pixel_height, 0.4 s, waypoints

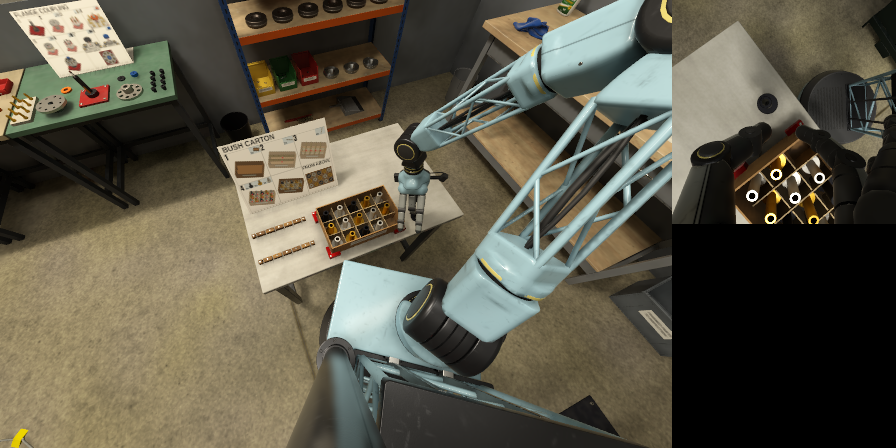R 302 742 437, 30 94 -16, -32 -6 -95, 32, tips 0 -29 176, 30 125 157, 0 26 178, -30 125 157. Base. Head 13 65. Camera 887, 0 90 43, 100 0 0

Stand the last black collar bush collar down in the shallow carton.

R423201125498474486499t500500500i500499501m500500500r500500500 B500500500 E497500
